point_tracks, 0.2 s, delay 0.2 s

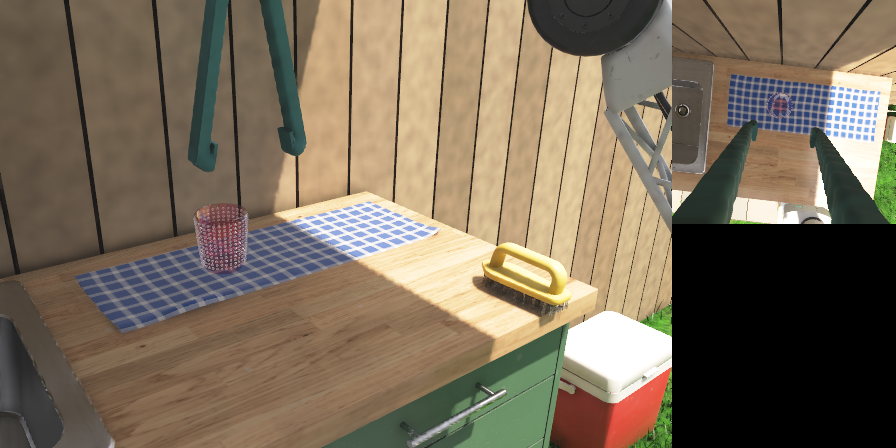R -138 -118 997, -2 92 38, 80 -21 55, 135. Camera 491, 1 -93 -37
0: (246.0, 72.6, 0.951)
1: (204.1, 156.5, 0.954)
2: (289.7, 142.1, 1.040)

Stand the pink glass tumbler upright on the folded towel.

0: (255.6, 62.4, 0.935)
1: (213.4, 148.0, 0.937)
2: (299.7, 134.0, 1.023)
